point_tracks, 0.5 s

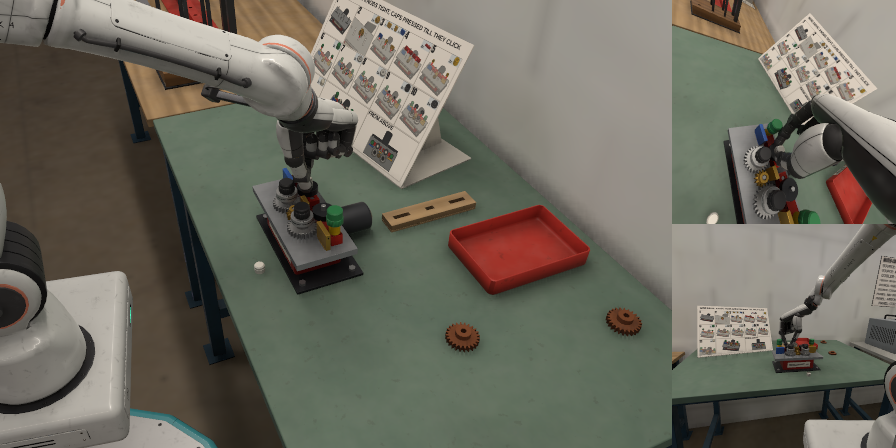R -49 -81 1096, 0 76 65, 36 -60 71, 0, tips 18 53 175, 31 80 177, 10 64 89, -14 61 79, -31 59 72. Base. Camera 755, 0 -77 -64
0: (304.2, 114.6, 1.019)
1: (304.2, 179.0, 1.089)
2: (308.7, 172.6, 1.103)
3: (0.018, 0.053, 0.175)
4: (0.031, 0.080, 0.177)
5: (0.010, 0.064, 0.089)
6: (-0.014, 0.061, 0.079)
7: (-0.031, 0.059, 0.072)
base: (0.000, 0.000, 0.000)

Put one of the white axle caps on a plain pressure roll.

0: (303.7, 115.5, 1.021)
1: (303.6, 180.4, 1.090)
2: (308.1, 174.1, 1.104)
3: (0.026, 0.082, 0.164)
4: (0.028, 0.053, 0.164)
5: (0.009, 0.064, 0.089)
6: (-0.015, 0.061, 0.079)
7: (-0.030, 0.059, 0.073)
